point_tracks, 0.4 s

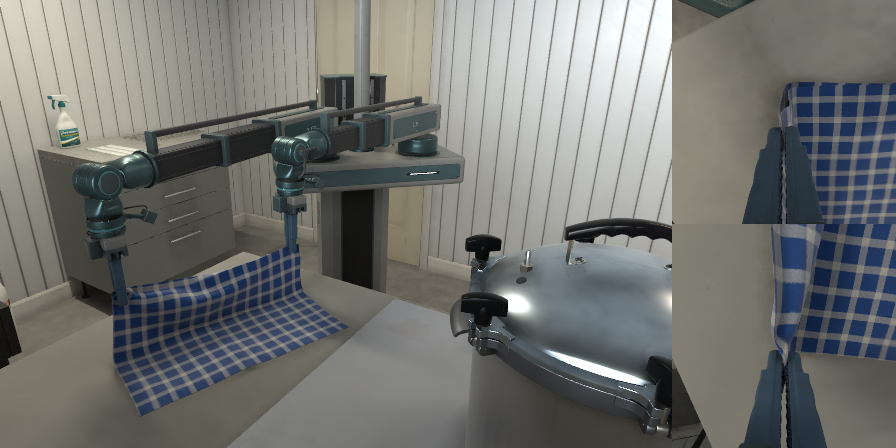R -426 147 944, 3 94 33, 63 24 -74, 3. L -111 56 1178, -2 94 33, 63 27 -73, 2. Camera 597, -1 -94 -35
0: (109.2, 240.9, 0.904)
1: (118.8, 295.0, 0.953)
2: (122.3, 299.2, 0.935)
10: (289.5, 199.1, 1.138)
11: (292.6, 246.9, 1.169)
12: (287.6, 244.1, 1.186)

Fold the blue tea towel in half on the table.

0: (103.7, 234.3, 0.935)
1: (114.2, 288.1, 0.980)
2: (117.7, 292.0, 0.960)
10: (283.4, 195.4, 1.165)
11: (285.0, 242.4, 1.196)
12: (280.3, 239.7, 1.211)
